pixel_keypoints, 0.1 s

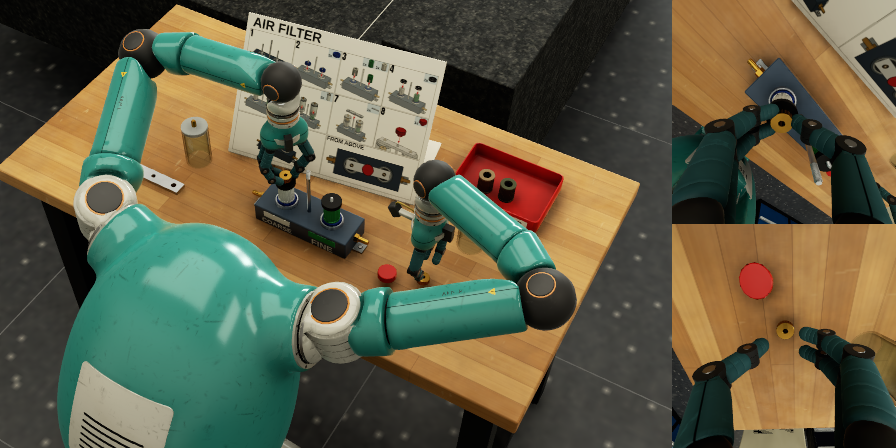R 168 77 1811, 0 64 77, 50 -67 55, 33, tips 0 -25 145, 12 25 147, -12 24 147. L -96 -98 1868, 0 65 76, 96 -20 17, 13, tips 0 15 144, 12 -13 145, -12 -16 146. Base. Camera 2337, 0 -64 -77

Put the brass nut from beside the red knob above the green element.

R592499500582572501593546499t500500500i500500500m500500499 L447358499459426497440423502t500502500i500498500m500498500 B500500500
